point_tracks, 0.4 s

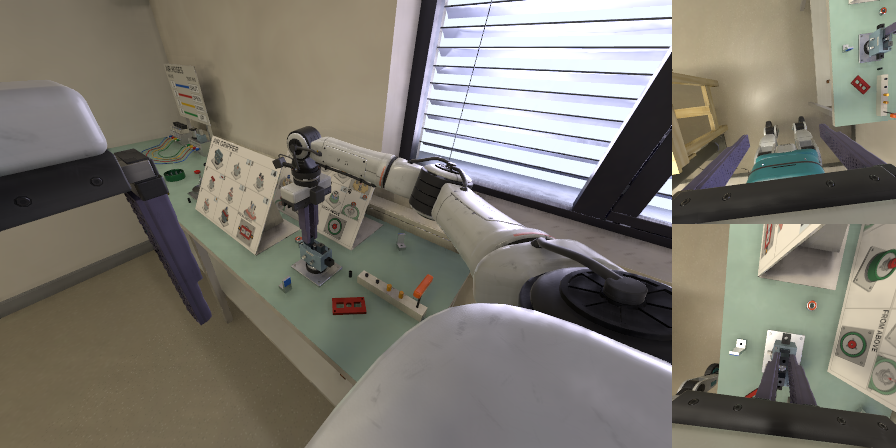R -73 33 704, -2 82 57, 65 -43 63, 16. L -163 100 169, 0 82 58, 64 -44 63, 128. Base. Head -50 35. Camera 542, 0 -82 -57
0: (306.7, 197.0, 0.635)
1: (304.0, 237.8, 0.692)
2: (313.2, 231.9, 0.715)
10: (-75.6, 226.6, 0.100)
11: (199.8, 301.3, 0.216)
12: (-97.3, 494.4, 0.123)
base: (0.000, 0.000, 0.000)
head: (-0.872, 0.611)

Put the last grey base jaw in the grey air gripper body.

0: (306.0, 198.8, 0.638)
1: (304.7, 238.7, 0.698)
2: (312.0, 233.9, 0.716)
